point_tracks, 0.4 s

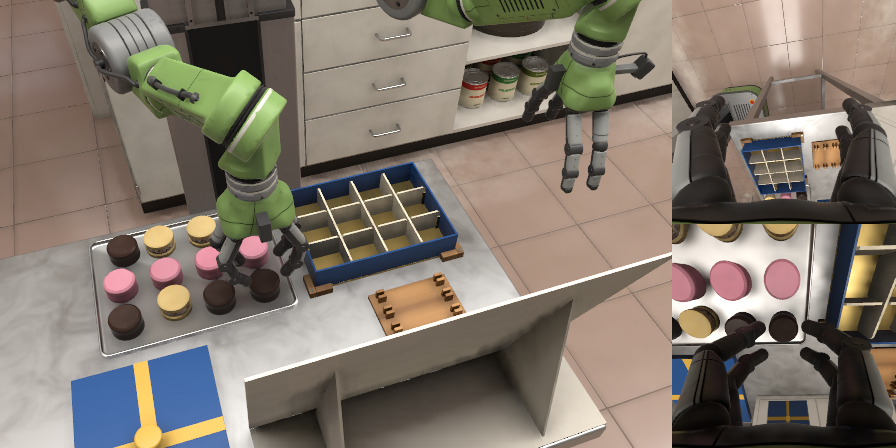R -100 53 864, -1 67 74, 94 -24 23, 39, tips 18 -28 146, 18 27 147, -18 27 147, -18 -28 146. L 316 -111 902, -1 66 75, 16 74 -66, 126, tips 19 73 147, 18 -74 146, -18 -74 146, -18 74 146. Base. Camera 1630, 1 -67 -75
0: (253.9, 200.8, 0.775)
1: (240.2, 267.6, 0.857)
2: (282.4, 256.7, 0.871)
3: (0.018, -0.028, 0.146)
4: (0.018, 0.027, 0.147)
5: (-0.018, 0.027, 0.147)
6: (-0.018, -0.028, 0.146)
10: (583.8, 73.4, 0.813)
11: (579.4, 180.4, 0.854)
12: (539.6, 112.4, 0.950)
13: (0.019, 0.073, 0.147)
14: (0.018, -0.074, 0.146)
15: (-0.018, -0.074, 0.146)
16: (-0.018, 0.074, 0.146)
base: (0.000, 0.000, 0.000)

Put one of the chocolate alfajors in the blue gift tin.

0: (254.3, 213.5, 0.791)
1: (242.8, 277.3, 0.875)
2: (280.3, 267.4, 0.887)
3: (0.018, -0.025, 0.146)
4: (0.018, 0.023, 0.147)
5: (-0.018, 0.023, 0.147)
6: (-0.018, -0.025, 0.147)
10: (584.0, 73.5, 0.813)
11: (579.5, 180.5, 0.855)
12: (539.6, 112.5, 0.950)
